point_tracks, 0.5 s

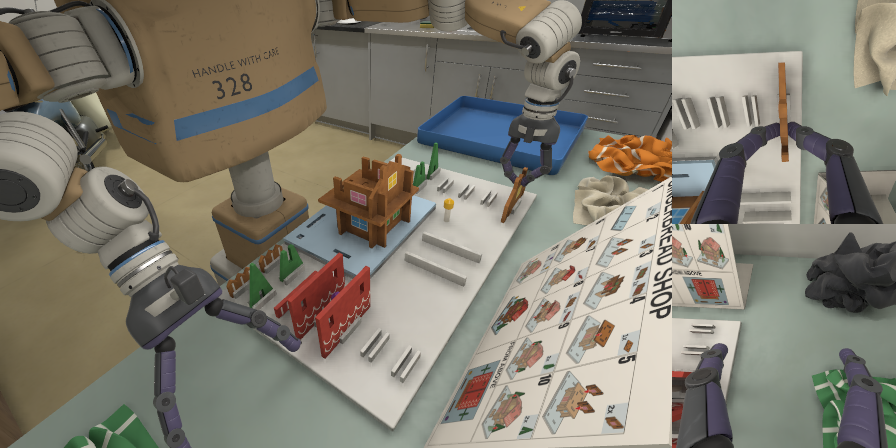R -100 177 384, 58 81 10, -61 51 -60, 126, tips 0 -75 146, 0 74 146. L 410 -100 803, 7 79 61, 78 34 -52, 2, tips 0 10 145, 0 -9 145. Base. Camera 528, -7 -79 -61
0: (170.9, 300.3, 0.372)
1: (288.3, 340.5, 0.428)
2: (181.4, 450.0, 0.341)
3: (0.000, -0.075, 0.146)
4: (0.000, 0.074, 0.146)
10: (533.5, 127.0, 0.730)
11: (524.3, 179.6, 0.797)
12: (514.1, 177.0, 0.809)
13: (0.000, 0.010, 0.145)
14: (0.000, -0.009, 0.145)
base: (0.000, 0.000, 0.000)

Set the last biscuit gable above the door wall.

0: (170.9, 300.3, 0.372)
1: (288.4, 340.5, 0.428)
2: (181.5, 450.0, 0.341)
3: (0.000, -0.074, 0.146)
4: (0.000, 0.074, 0.147)
10: (535.1, 121.1, 0.723)
11: (525.2, 174.6, 0.791)
12: (515.7, 172.2, 0.801)
13: (0.000, -0.010, 0.134)
14: (0.000, 0.021, 0.128)
